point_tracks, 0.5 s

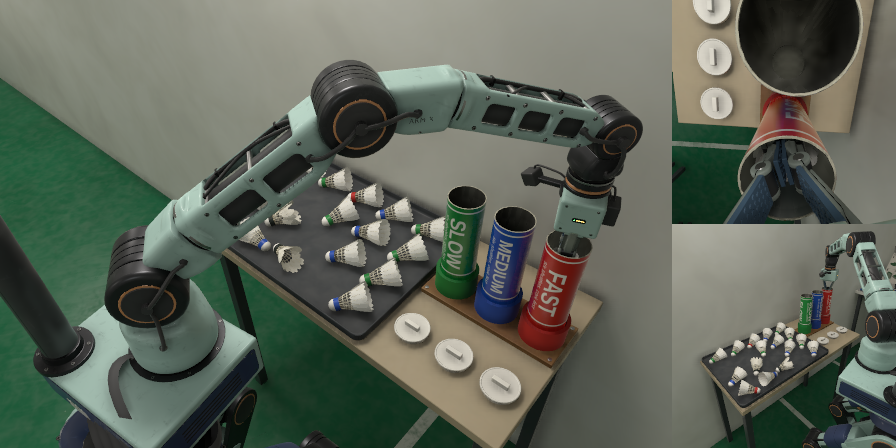R 379 80 881, 6 75 66, 41 -62 67, 0. Camera 845, -6 -75 -66
0: (575.9, 216.6, 0.803)
1: (558.1, 274.5, 0.875)
2: (559.6, 266.5, 0.888)

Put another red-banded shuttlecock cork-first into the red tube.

0: (577.7, 210.8, 0.795)
1: (559.5, 269.9, 0.867)
2: (561.1, 261.3, 0.881)
